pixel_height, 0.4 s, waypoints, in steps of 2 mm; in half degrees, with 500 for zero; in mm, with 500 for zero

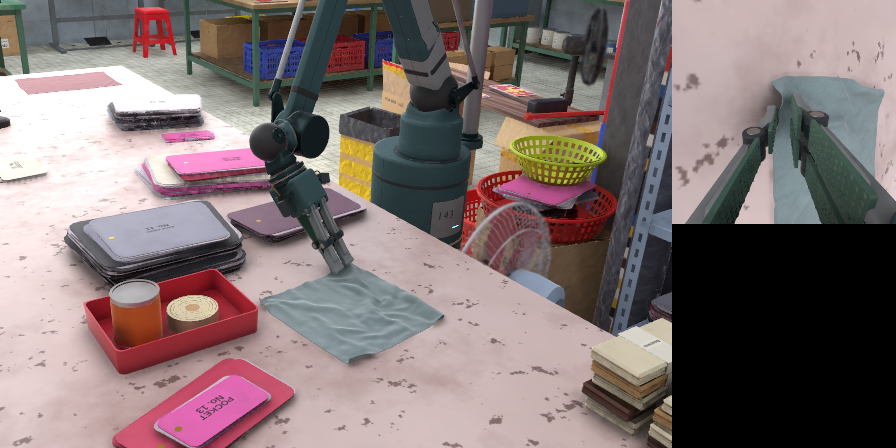R 24 733 1445, 52 83 -22, 55 -52 -65, 18. Camera 1515, 1 41 91, 100 -3 0

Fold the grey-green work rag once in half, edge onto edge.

R318235419494494530500
